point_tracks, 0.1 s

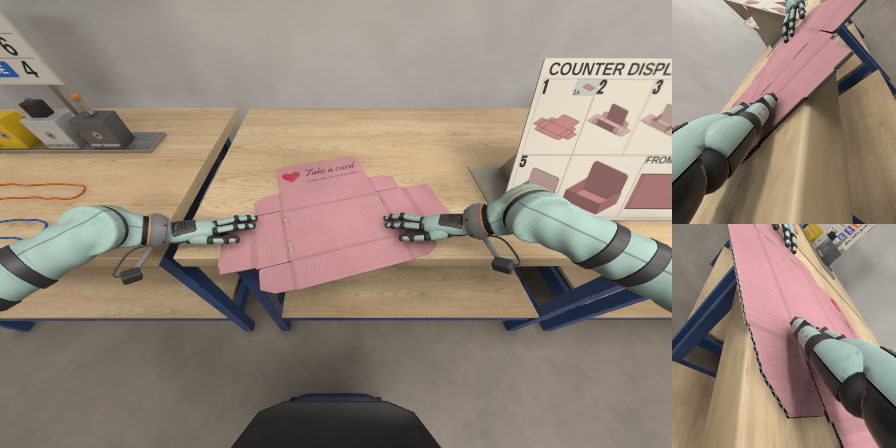R 188 45 501, -13 55 83, -89 -44 15, 27, tips 46 87 63, 22 123 78, 5 131 80. L -251 51 510, 26 48 84, -86 52 -3, 27, tips 46 -87 63, 23 -122 79, 4 -131 82. Base. Head 0 37. Camera 1253, 0 -62 -78
0: (448.6, 211.7, 0.401)
1: (429.0, 248.1, 0.497)
2: (409.1, 238.5, 0.504)
3: (0.046, 0.087, 0.063)
4: (0.022, 0.123, 0.078)
5: (0.005, 0.131, 0.080)
10: (180.5, 219.4, 0.410)
11: (215.9, 250.6, 0.510)
12: (233.7, 240.0, 0.511)
13: (0.046, -0.087, 0.063)
14: (0.023, -0.122, 0.079)
15: (0.004, -0.131, 0.082)
base: (0.000, 0.000, 0.000)
head: (0.002, 0.649)

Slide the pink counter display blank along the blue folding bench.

0: (447.3, 215.2, 0.402)
1: (426.2, 249.9, 0.498)
2: (412.2, 243.5, 0.503)
3: (0.047, 0.087, 0.063)
4: (0.024, 0.117, 0.085)
5: (0.006, 0.125, 0.088)
10: (183.7, 221.0, 0.414)
11: (219.2, 250.8, 0.514)
12: (231.4, 244.0, 0.515)
13: (0.046, -0.088, 0.063)
14: (0.024, -0.113, 0.088)
15: (0.005, -0.121, 0.092)
